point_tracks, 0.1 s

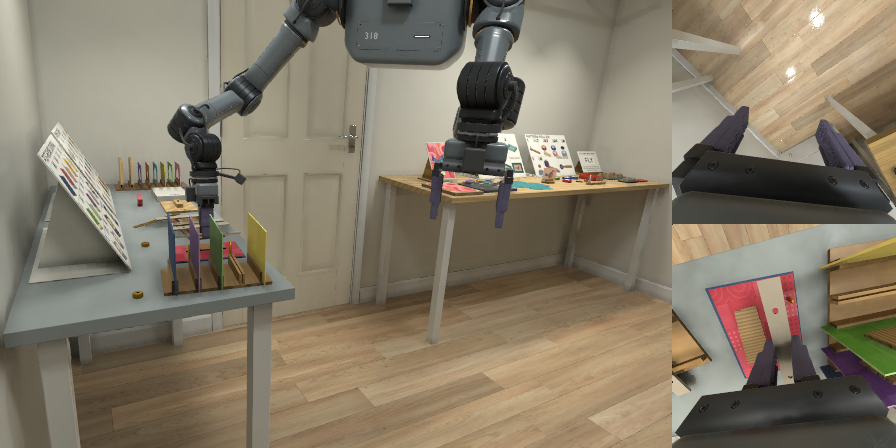R -324 19 1107, 0 99 15, 43 13 -90, 23. L 218 -15 740, -6 96 27, 95 14 -28, 94. Base. Camera 397, 6 -96 -27
0: (203.7, 182.8, 1.089)
1: (204.4, 229.5, 1.126)
2: (207.2, 232.0, 1.087)
10: (475.4, 141.9, 0.708)
11: (500.9, 218.7, 0.724)
12: (430.8, 209.8, 0.756)
base: (0.000, 0.000, 0.000)

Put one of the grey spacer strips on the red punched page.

0: (204.3, 183.4, 1.090)
1: (205.6, 230.8, 1.116)
2: (206.9, 231.9, 1.098)
10: (475.3, 141.9, 0.709)
11: (500.8, 218.8, 0.724)
12: (430.6, 209.8, 0.757)
